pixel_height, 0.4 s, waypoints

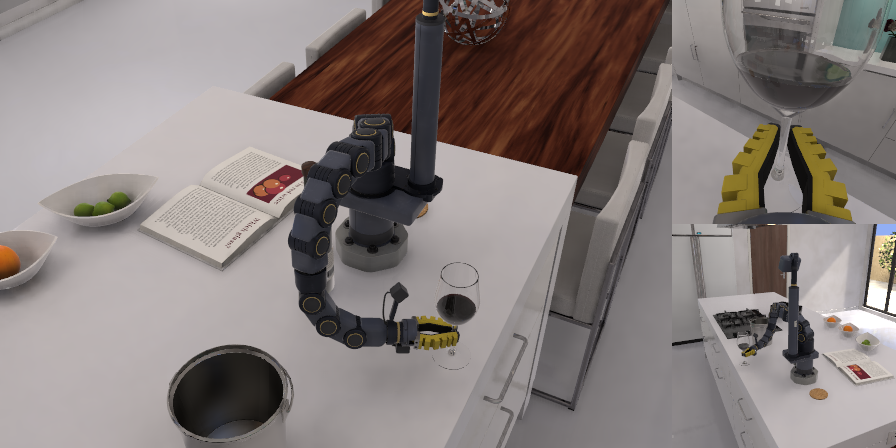R 175 987 916, 100 8 3, 3 0 -100, 3. Camera 1088, -2 62 78, 100 3 0

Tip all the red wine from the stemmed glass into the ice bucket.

R440327120500509500497
